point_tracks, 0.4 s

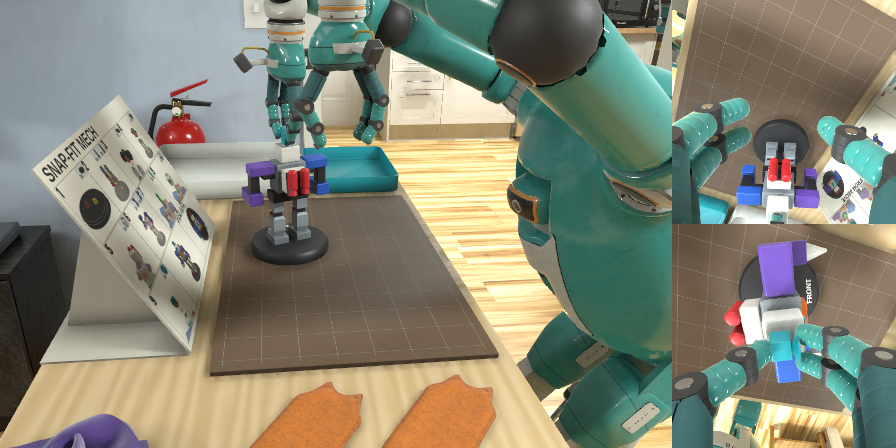R -82 -156 956, -3 89 45, -42 -42 81, 15, tips 0 -16 145, 12 16 146, -12 16 146. L 8 -124 778, 0 91 42, -89 20 -42, 49, tips 0 34 145, 12 -33 147, -12 -33 147. Base. Camera 1302, 1 -91 -41
0: (285.4, 57.1, 0.903)
1: (290.1, 133.3, 0.942)
2: (282.9, 127.4, 0.970)
3: (0.000, -0.016, 0.145)
4: (0.012, 0.016, 0.146)
5: (-0.012, 0.016, 0.146)
10: (341.1, 40.8, 0.727)
11: (318.3, 135.8, 0.763)
12: (363.0, 129.2, 0.792)
13: (0.000, 0.034, 0.145)
14: (0.012, -0.033, 0.147)
15: (-0.012, -0.033, 0.147)
base: (0.000, 0.000, 0.000)

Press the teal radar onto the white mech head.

0: (285.5, 59.5, 0.904)
1: (288.5, 134.2, 0.950)
2: (284.4, 130.8, 0.966)
3: (0.000, 0.004, 0.135)
4: (0.012, 0.000, 0.139)
5: (-0.012, -0.001, 0.139)
10: (341.1, 40.9, 0.727)
11: (318.1, 135.9, 0.763)
12: (363.1, 129.2, 0.792)
